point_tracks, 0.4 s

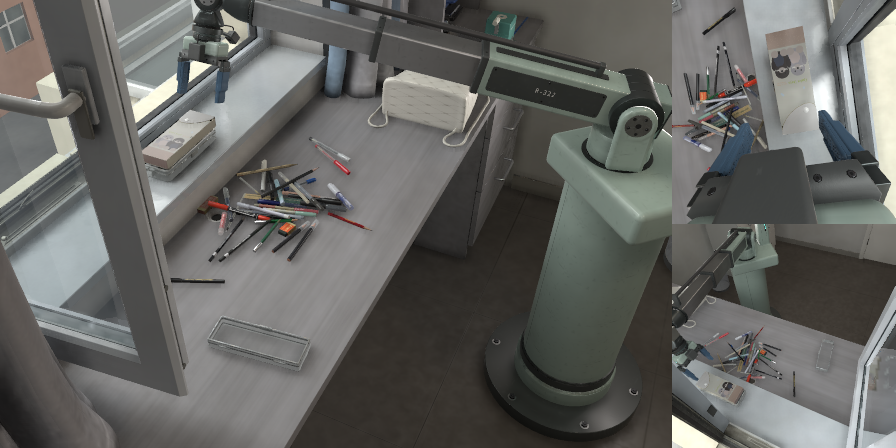R -316 -307 1628, -17 93 32, -90 -28 33, 94. Camera 1059, 0 -76 -65
0: (205.5, 39.9, 1.589)
1: (220.6, 97.2, 1.609)
2: (179.8, 86.8, 1.647)

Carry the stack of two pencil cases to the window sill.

0: (209.5, 34.8, 1.580)
1: (224.8, 92.5, 1.600)
2: (183.6, 82.2, 1.637)
